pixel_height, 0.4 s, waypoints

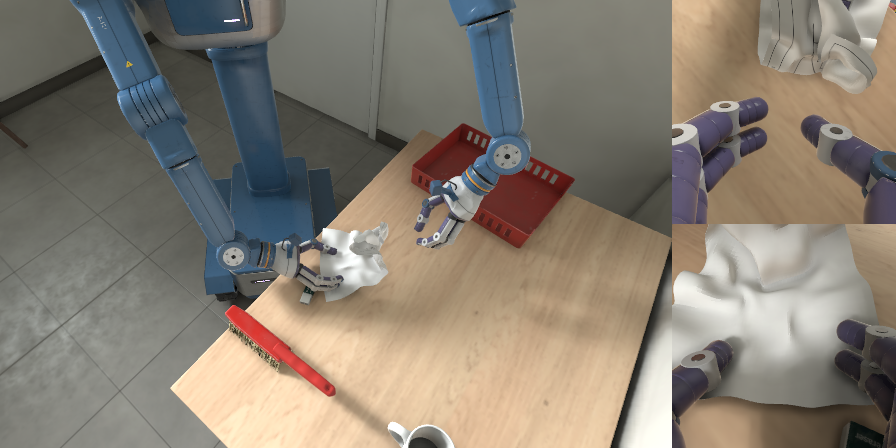R -21 782 471, 92 40 6, 11 -11 -99, 71, tips 0 -45 145, 12 44 147, -12 44 147. L 174 657 472, -51 85 -14, -17 6 98, 22, tips 0 20 145, 12 -19 147, -12 -19 147. Camera 799, -1 80 61, 100 2 0

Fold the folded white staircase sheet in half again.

R332265013500499500499t500500500i500500500m500500500 L410241115500500500489t500494500i500507500m500507500
